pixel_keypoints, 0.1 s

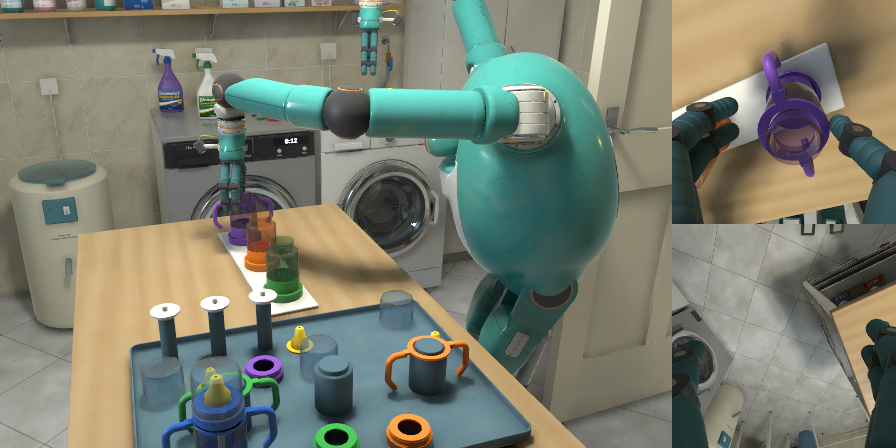R 88 -420 1699, 0 93 37, -7 37 -93, 126, tips 0 -75 146, 12 74 147, -12 74 147. L -217 -56 1401, 0 93 36, 8 -36 93, 74, tips 0 46 146, 12 -45 147, -12 -45 146. Base. Camera 580, 0 -93 -37

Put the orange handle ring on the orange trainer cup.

R533192500 L397378498405448501396470496t500500500i500500500m500500500 B500500500
